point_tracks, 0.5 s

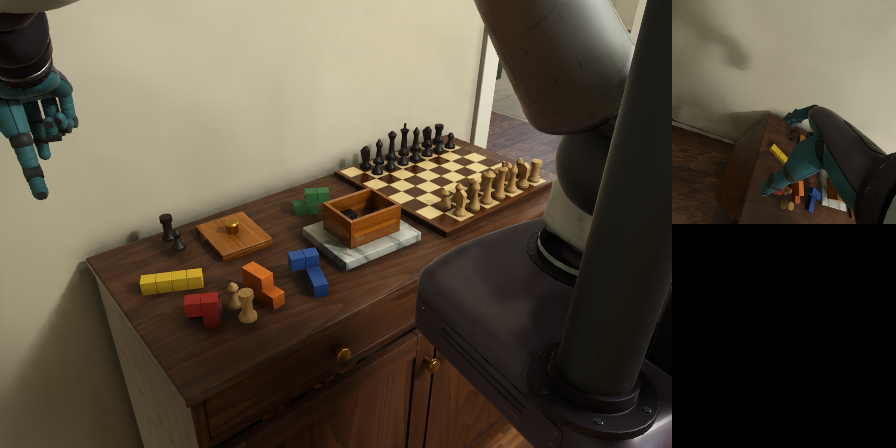R -341 -63 619, 1 86 51, -46 -45 77, 96, tips 15 -12 123, 23 106 124, 6 106 125, -10 40 67, -21 39 63. Base. Camera 537, -1 -86 -51
0: (3.0, 60.8, 0.558)
1: (38.5, 187.6, 0.574)
2: (34.4, 150.0, 0.663)
3: (0.015, -0.012, 0.123)
4: (0.023, 0.106, 0.124)
5: (0.006, 0.106, 0.125)
6: (-0.010, 0.040, 0.067)
7: (-0.021, 0.039, 0.063)
base: (0.000, 0.000, 0.000)

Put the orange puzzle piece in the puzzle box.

0: (39.5, 77.0, 0.583)
1: (82.1, 195.3, 0.604)
2: (56.1, 163.0, 0.682)
3: (0.015, -0.008, 0.124)
4: (0.023, 0.103, 0.125)
5: (0.006, 0.102, 0.125)
6: (-0.010, 0.040, 0.065)
7: (-0.021, 0.039, 0.060)
